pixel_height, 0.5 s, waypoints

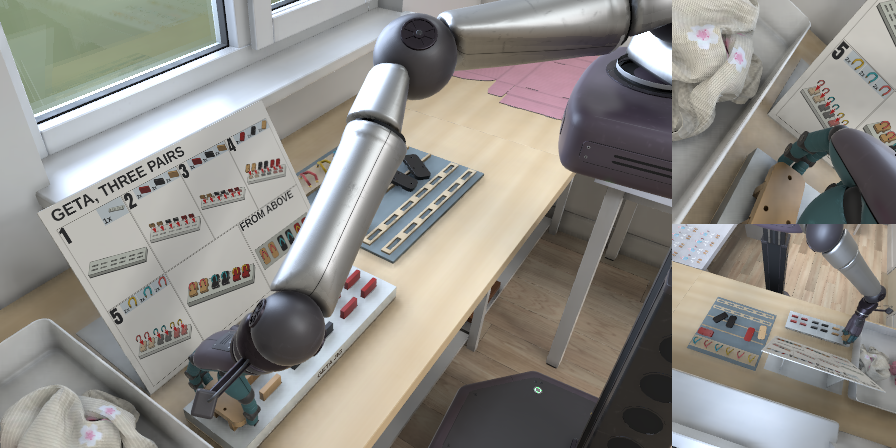R -147 652 455, 2 100 1, -81 0 59, 75, tips 15 2 124, 24 92 125, 7 92 125, -10 42 56, -22 41 51. Base. Camera 703, 0 61 79, 100 0 0

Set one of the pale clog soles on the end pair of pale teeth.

R228401048500500500485t500514501i499494501m500494499r500500501l500500500 B500500500
